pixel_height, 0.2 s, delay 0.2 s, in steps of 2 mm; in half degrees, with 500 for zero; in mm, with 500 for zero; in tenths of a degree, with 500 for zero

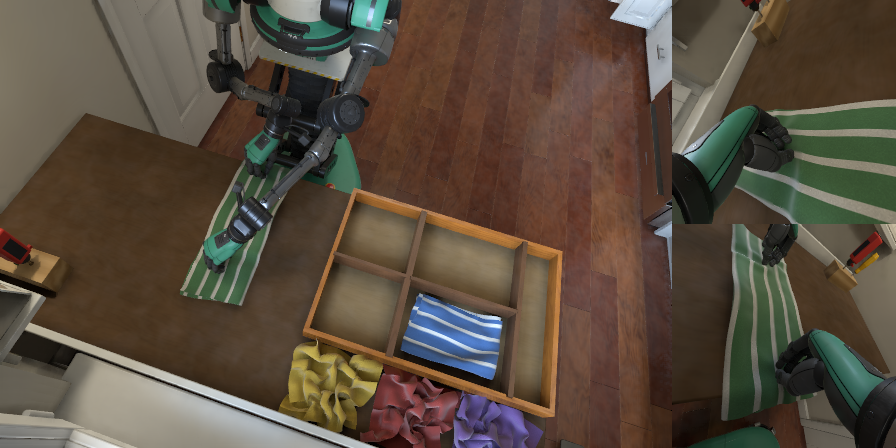R -142 1020 715, 0 100 1, -74 1 -67, 0, tips 15 41 122, 21 56 124, 4 57 124, -12 54 122, -28 56 109. L -227 1019 438, 1 100 0, 93 -1 36, 8, tips 15 -36 125, 21 -59 125, 4 -58 125, -12 -59 122, -28 -60 109. Base. Camera 1764, 6 88 47, 100 -7 0

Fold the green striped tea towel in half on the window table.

R266172372500500500501t500500501i500499501m500500501r500499500l501498500 L227255372500500500501t501501499i500500500m500500500r500500500l500500500 B500500500
